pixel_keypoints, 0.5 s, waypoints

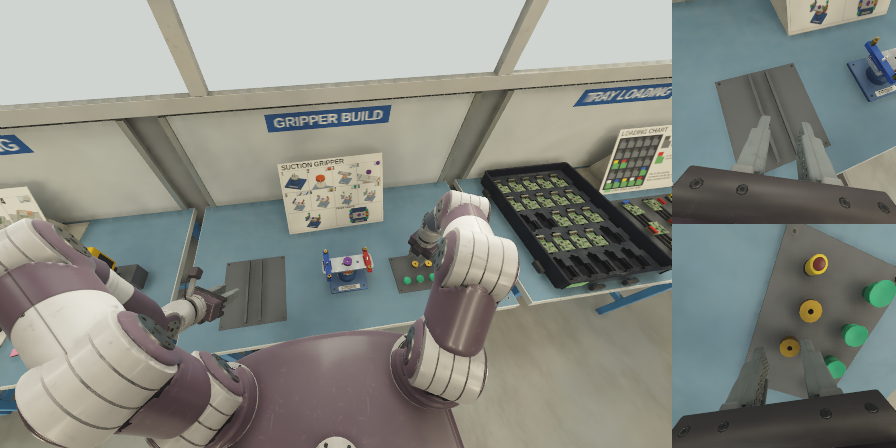R 308 130 957, 1 60 80, 64 62 -47, 39. L -312 196 727, 22 -4 97, 94 28 -20, 32. Base. Camera 898, 0 -60 -80

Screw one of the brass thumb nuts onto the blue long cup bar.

R588531510573547509584563510 L361622500 B500500500
